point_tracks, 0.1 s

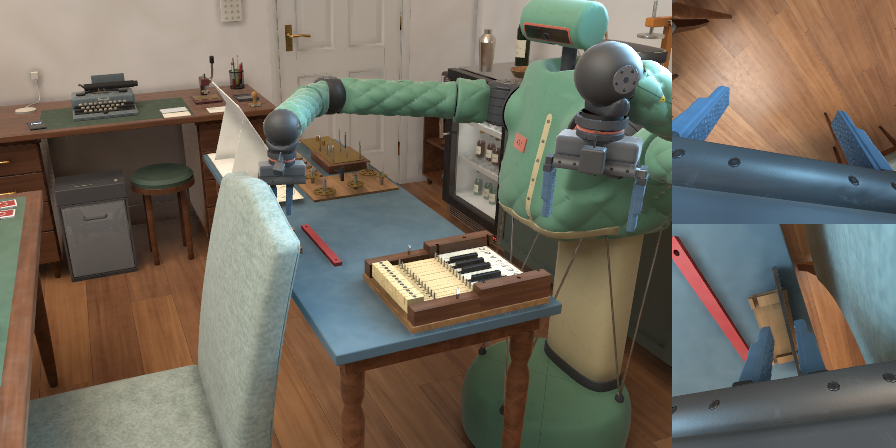R -135 -35 1673, -4 92 38, -97 5 -22, 24. L 376 -13 1010, 2 92 39, 87 18 -46, 110. Camera 1557, -2 -92 -39
0: (280.8, 162.4, 1.627)
1: (289.1, 208.6, 1.678)
2: (271.5, 209.4, 1.668)
10: (598.3, 135.8, 0.963)
11: (634.2, 221.8, 0.980)
12: (543.3, 206.7, 1.040)

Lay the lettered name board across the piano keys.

0: (281.7, 175.2, 1.641)
1: (289.6, 220.9, 1.691)
2: (272.1, 221.5, 1.681)
10: (598.0, 135.7, 0.964)
11: (633.9, 221.7, 0.981)
12: (543.0, 206.6, 1.040)
